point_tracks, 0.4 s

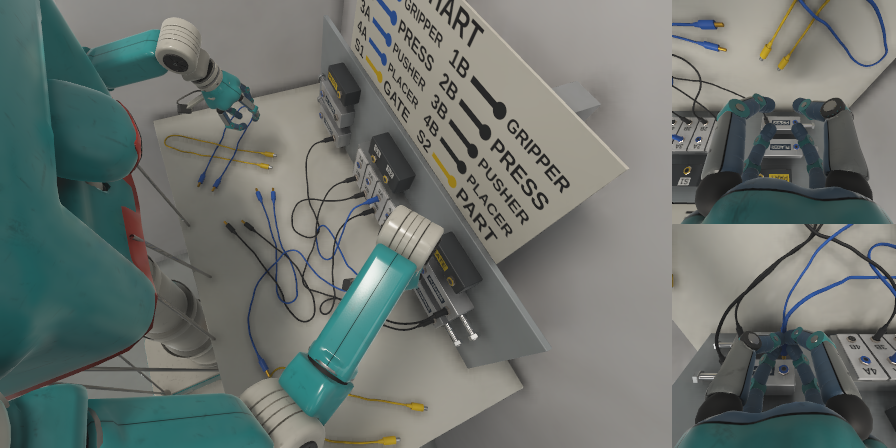R 107 108 646, 5 42 91, 36 -85 38, 6, tips 0 -6 122, 8 0 122, 0 13 124, -13 0 124. L -211 -253 798, 32 29 90, -89 -23 39, 31, tips 0 22 123, 22 0 123, 0 -22 123, -22 0 123. Base. Camera 764, 9 -47 -88
0: (399.4, 259.5, 0.538)
1: (389.4, 286.2, 0.642)
2: (393.5, 273.5, 0.651)
3: (0.000, -0.006, 0.122)
4: (0.008, 0.000, 0.122)
5: (0.000, 0.013, 0.124)
6: (-0.013, 0.000, 0.124)
10: (212.1, 81.0, 0.690)
11: (236.7, 113.9, 0.808)
12: (253.8, 116.2, 0.789)
13: (0.000, 0.022, 0.123)
14: (0.022, 0.000, 0.123)
15: (0.000, -0.022, 0.123)
16: (-0.022, 0.000, 0.123)
base: (0.000, 0.000, 0.000)

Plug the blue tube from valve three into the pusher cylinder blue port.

0: (409.4, 256.9, 0.543)
1: (399.6, 281.2, 0.649)
2: (402.6, 271.6, 0.657)
3: (0.000, 0.003, 0.116)
4: (-0.007, 0.000, 0.113)
5: (0.000, -0.007, 0.113)
6: (0.007, 0.000, 0.113)
10: (212.0, 81.0, 0.690)
11: (236.5, 113.8, 0.808)
12: (253.8, 116.2, 0.788)
13: (0.000, 0.023, 0.123)
